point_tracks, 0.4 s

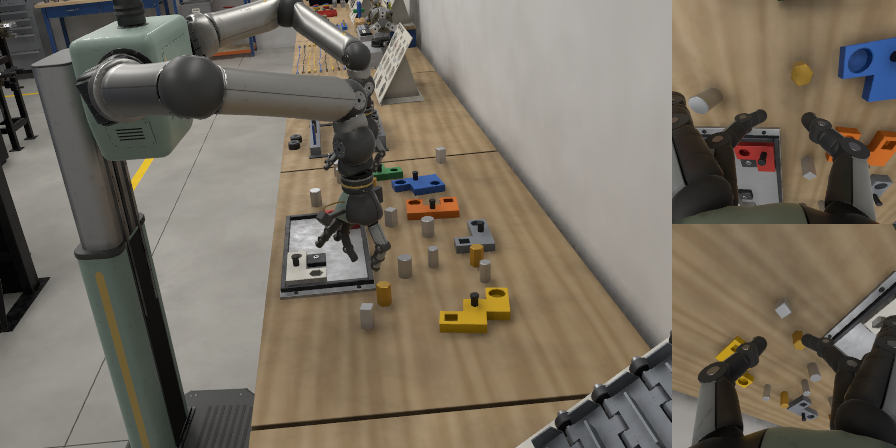R 54 66 1304, 9 90 43, -68 -25 68, 40, tips 0 -30 145, 23 102 129, 0 28 146, -23 99 133. L 77 -161 1908, 5 90 44, 100 -1 -8, 40, tips 0 30 145, 23 -103 129, 0 -28 147, -23 -103 129. Base. Camera 772, -9 -90 -42
0: (358.1, 200.7, 1.252)
1: (374.3, 261.9, 1.283)
2: (352.2, 252.9, 1.324)
3: (0.000, -0.030, 0.145)
4: (0.023, 0.102, 0.129)
5: (0.000, 0.028, 0.146)
6: (-0.023, 0.099, 0.133)
10: (360.9, 125.3, 1.855)
11: (372.8, 165.8, 1.906)
12: (351.6, 166.3, 1.910)
13: (0.000, 0.030, 0.145)
14: (0.023, -0.103, 0.129)
15: (0.000, -0.028, 0.147)
16: (-0.023, -0.103, 0.129)
base: (0.000, 0.000, 0.000)

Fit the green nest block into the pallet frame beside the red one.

0: (358.1, 200.6, 1.253)
1: (374.2, 261.8, 1.283)
2: (352.1, 252.8, 1.325)
3: (0.000, -0.029, 0.144)
4: (0.023, 0.102, 0.130)
6: (-0.023, 0.103, 0.129)
10: (363.9, 121.0, 1.888)
11: (375.9, 161.8, 1.931)
12: (355.9, 160.3, 1.952)
